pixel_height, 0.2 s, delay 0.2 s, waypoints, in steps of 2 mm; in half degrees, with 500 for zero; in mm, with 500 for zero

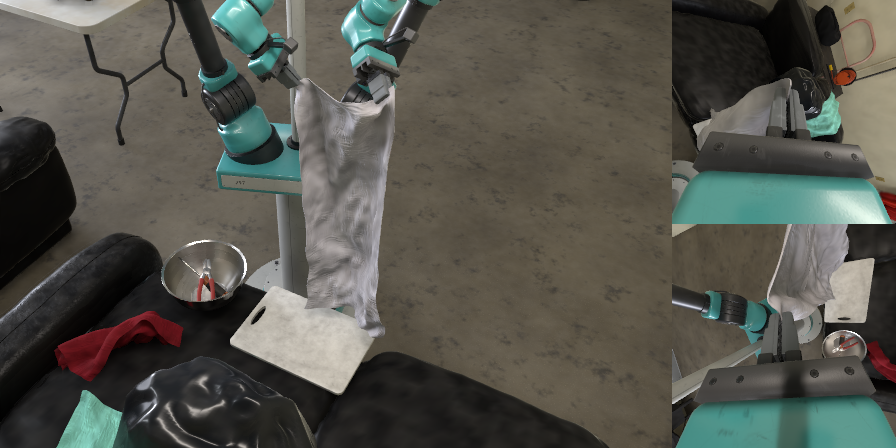R -94 761 1295, 62 79 3, -34 30 -89, 2. L 109 717 1162, 21 41 -89, -73 -54 -42, 2. Camera 2057, 1 69 73, 100 -1 0

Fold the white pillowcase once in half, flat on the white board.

R291069659496503532498 L386093668555472526498
